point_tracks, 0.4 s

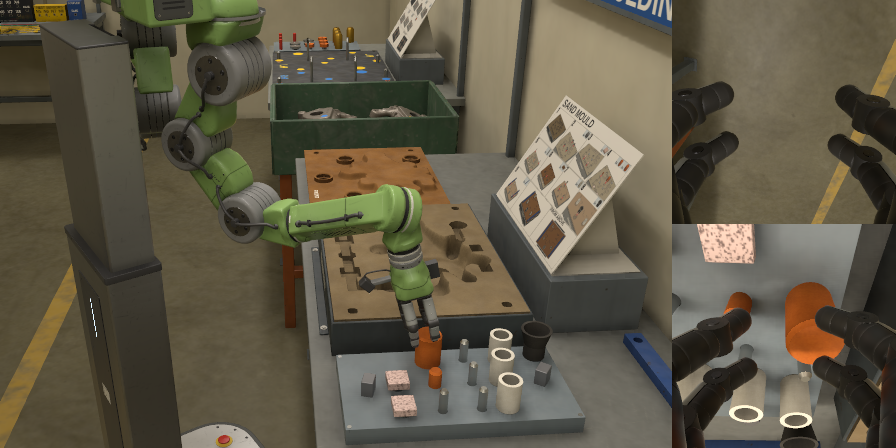R 156 194 1353, 22 87 44, -13 -43 90, 39, tips 18 -28 147, 18 27 147, -18 27 146, -18 -27 146. L -507 -231 2083, 0 90 44, -97 11 -24, 63, tips 18 39 147, 18 -39 147, -18 -39 147, -18 39 147. Base. Camera 891, 0 -90 -43
0: (408.4, 273.7, 1.300)
1: (423.4, 337.1, 1.326)
2: (415.9, 319.4, 1.379)
3: (0.018, -0.028, 0.147)
4: (0.018, 0.027, 0.147)
5: (-0.018, 0.027, 0.146)
6: (-0.018, -0.027, 0.146)
10: (152.4, 100.8, 2.031)
11: (142.1, 143.1, 2.074)
12: (171.7, 140.5, 2.093)
13: (0.018, 0.039, 0.147)
14: (0.018, -0.039, 0.147)
15: (-0.018, -0.039, 0.147)
16: (-0.018, 0.039, 0.147)
base: (0.000, 0.000, 0.000)

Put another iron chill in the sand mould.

0: (377.9, 286.9, 1.270)
1: (391.6, 353.8, 1.289)
2: (394.3, 335.0, 1.342)
3: (0.018, -0.028, 0.146)
4: (0.018, 0.028, 0.147)
10: (152.3, 100.8, 2.031)
11: (142.0, 143.1, 2.074)
12: (171.7, 140.5, 2.093)
14: (0.018, -0.040, 0.147)
